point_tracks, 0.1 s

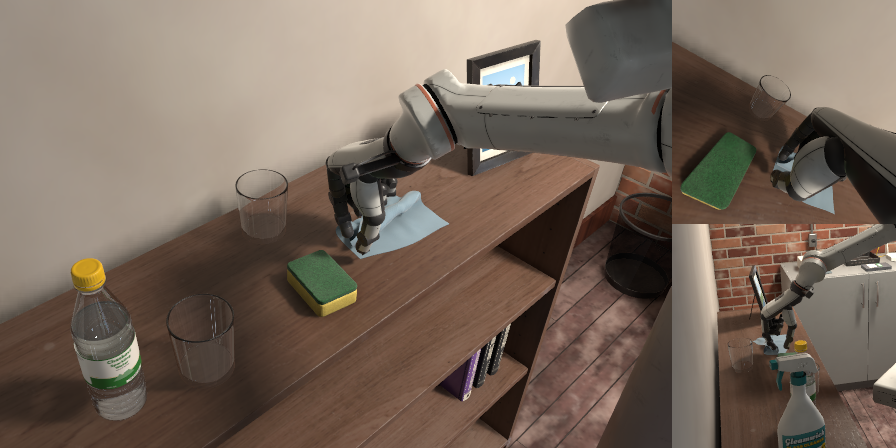R 29 15 1019, -2 80 60, -51 -52 68, 9, tips 22 45 176, 22 89 178, 9 62 106, -14 57 94, -31 55 84. Camera 1631, 3 -79 -62
0: (357.1, 165.6, 0.947)
1: (359.4, 238.3, 1.009)
2: (349.3, 228.2, 1.029)
3: (0.022, 0.045, 0.176)
4: (0.022, 0.089, 0.178)
5: (0.009, 0.062, 0.106)
6: (-0.014, 0.057, 0.094)
7: (-0.031, 0.055, 0.084)

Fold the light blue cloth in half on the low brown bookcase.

0: (353.7, 151.7, 0.945)
1: (358.3, 226.6, 1.003)
2: (349.4, 218.9, 1.020)
3: (0.021, 0.048, 0.176)
4: (0.022, 0.083, 0.178)
7: (-0.030, 0.055, 0.084)
